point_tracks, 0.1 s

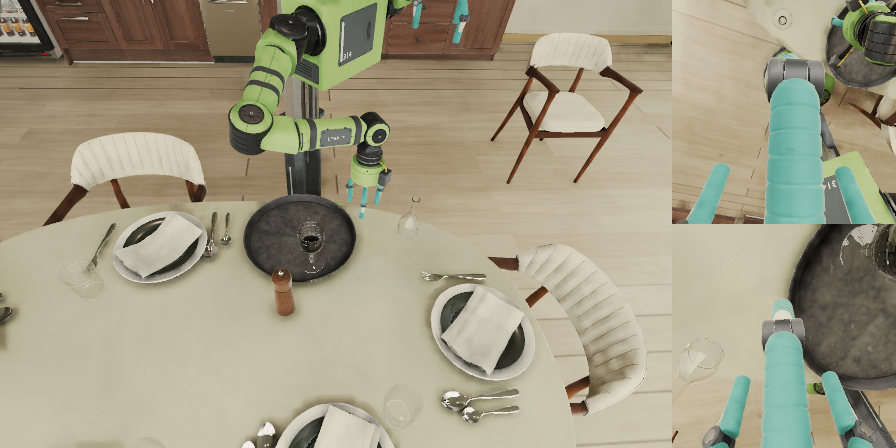R 74 -52 1027, -5 74 67, -91 24 -33, 72. L 228 -415 806, -4 65 76, -67 55 -50, 102. Camera 937, 4 -65 -76
0: (366.7, 167.3, 0.946)
1: (376.7, 200.3, 1.042)
2: (346.6, 207.6, 1.012)
10: (456.5, -35.5, 0.714)
11: (425.4, 38.7, 0.775)
12: (455.1, 21.9, 0.836)

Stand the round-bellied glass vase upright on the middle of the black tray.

0: (389.1, 163.3, 0.963)
1: (396.5, 194.8, 1.062)
2: (368.6, 202.2, 1.034)
10: (456.7, -35.4, 0.714)
11: (425.4, 38.7, 0.775)
12: (455.2, 22.0, 0.836)
